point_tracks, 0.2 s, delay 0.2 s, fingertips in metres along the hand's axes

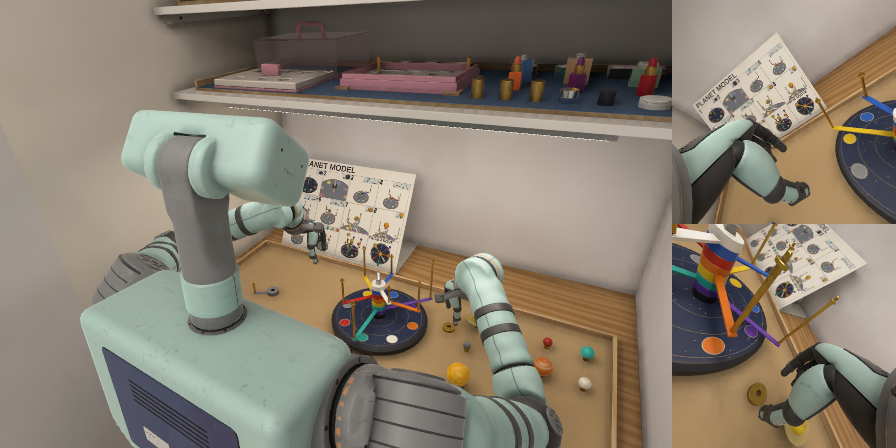R 277 211 1000, 6 88 47, -4 -47 88, 30, tips 13 10 104, 13 69 105, 5 36 63. L -41 73 1054, 19 88 43, -32 47 -82, 32, tips 13 -9 104, 12 -70 105, 6 -36 62. Base. Camera 737, -6 -88 -48
0: (455.1, 269.8, 0.943)
1: (454.2, 318.5, 0.978)
2: (448.2, 304.7, 1.022)
3 thumb: (0.013, 0.010, 0.104)
4 index: (0.013, 0.069, 0.105)
5 middle: (0.005, 0.036, 0.063)
10: (308.1, 209.1, 1.003)
11: (314.8, 257.5, 1.033)
12: (322.2, 246.7, 1.075)
13 thumb: (0.013, -0.009, 0.104)
14 index: (0.012, -0.070, 0.105)
15 middle: (0.006, -0.036, 0.062)
base: (0.000, 0.000, 0.000)

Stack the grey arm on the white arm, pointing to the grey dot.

0: (455.0, 269.8, 0.943)
1: (454.1, 318.4, 0.978)
2: (448.2, 304.7, 1.022)
10: (288.5, 219.6, 1.037)
11: (297.7, 265.4, 1.070)
12: (300.4, 254.4, 1.115)
13 thumb: (0.012, -0.008, 0.104)
